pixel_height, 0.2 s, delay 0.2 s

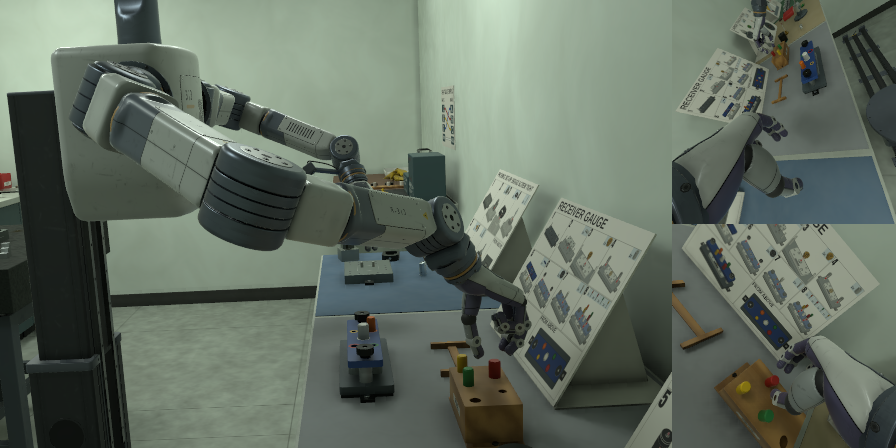R 217 369 1033, 0 100 0, 95 0 32, 32, tips 15 24 124, 24 70 125, 7 71 125, -10 40 66, -21 39 60. L 46 312 1613, 0 100 0, -41 0 91, 68, tips 15 -5 124, 23 -88 125, 6 -88 125, -10 -40 65, -22 -39 59. Base. Camera 475, -1 16 99, 100 5 0

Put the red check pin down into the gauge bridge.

R492355091500500500491t500505500i500496500m500495500r500500499l500500500 L362241163500500500499t500500500i500500500m500500500r500500500l500500499 B500500500
